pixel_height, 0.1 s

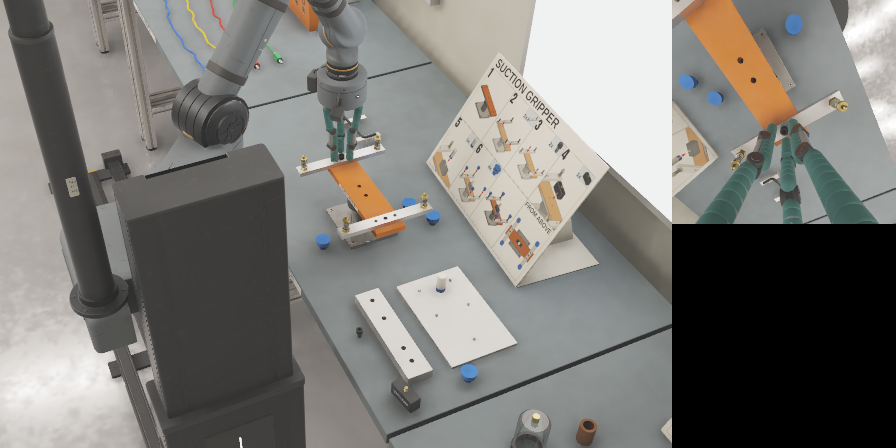R 16 1154 1490, 0 100 0, -81 0 -59, 22. Base. Camera 1273, 0 67 74, 100 0 0

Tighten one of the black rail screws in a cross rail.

R340151118500500500478
